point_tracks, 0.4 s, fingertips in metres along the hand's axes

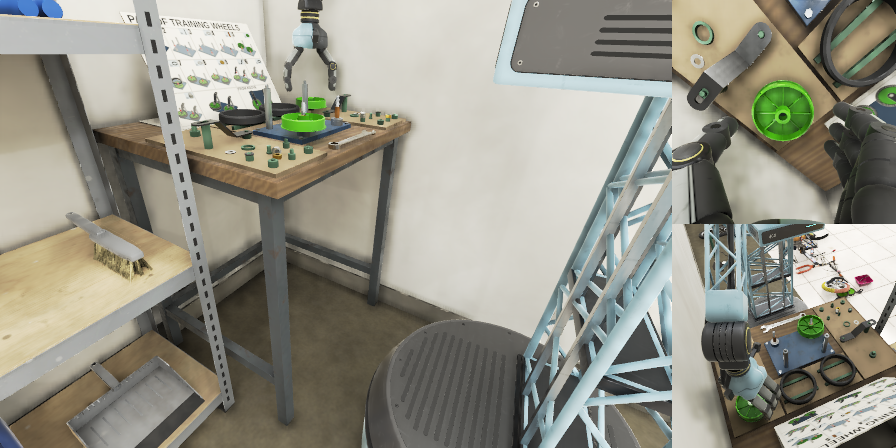R -88 -479 1098, -3 87 48, -98 7 -19, 127, tips 0 -76 176, 30 73 179, 0 74 178, -30 73 179. Base. Camera 1012, 3 -87 -49
0: (309.0, 42.5, 1.040)
1: (330.2, 83.1, 1.112)
2: (287.5, 82.4, 1.084)
3 thumb: (0.000, -0.076, 0.176)
4 index: (0.030, 0.073, 0.179)
5 middle: (0.000, 0.074, 0.178)
6 ring: (-0.030, 0.073, 0.179)
base: (0.000, 0.000, 0.000)

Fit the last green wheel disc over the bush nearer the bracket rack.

0: (309.2, 59.2, 1.062)
1: (329.5, 97.9, 1.134)
2: (288.7, 97.6, 1.107)
3 thumb: (0.000, -0.074, 0.176)
4 index: (0.030, 0.073, 0.178)
5 middle: (0.000, 0.072, 0.178)
6 ring: (-0.030, 0.072, 0.179)
